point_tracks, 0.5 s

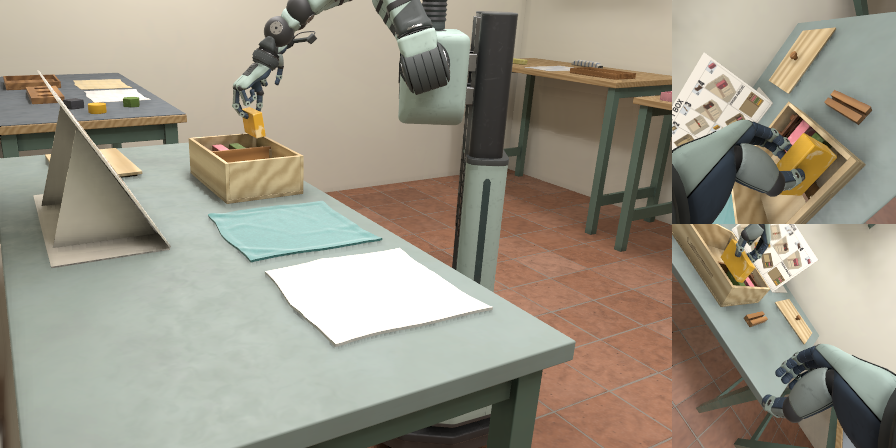R -189 -411 1844, -2 94 34, -79 19 -58, 27, tips 13 19 104, 17 59 105, 3 59 105, -10 59 102. L -207 -271 1546, 11 91 39, 88 -27 39, 20, tips 13 -22 104, 20 -54 105, 5 -54 105, -9 -36 47. Base. Camera 423, 2 -94 -34
0: (269.3, 37.7, 1.803)
1: (276.7, 80.3, 1.857)
2: (262.8, 81.3, 1.830)
3: (0.013, 0.019, 0.104)
4: (0.017, 0.059, 0.105)
5: (0.003, 0.059, 0.105)
6: (-0.010, 0.059, 0.102)
10: (241.6, 61.2, 1.499)
11: (257.4, 109.6, 1.554)
12: (242.2, 113.0, 1.538)
13: (0.013, -0.022, 0.104)
14: (0.020, -0.054, 0.105)
15: (0.005, -0.054, 0.105)
16: (-0.009, -0.036, 0.047)
base: (0.000, 0.000, 0.000)

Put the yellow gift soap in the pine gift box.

0: (269.3, 37.7, 1.803)
1: (276.8, 80.3, 1.857)
2: (262.8, 81.3, 1.830)
10: (241.4, 71.2, 1.506)
11: (254.4, 119.7, 1.558)
12: (245.0, 121.8, 1.548)
13: (0.015, -0.041, 0.098)
14: (0.019, -0.044, 0.103)
15: (0.004, -0.046, 0.102)
16: (-0.009, -0.035, 0.047)
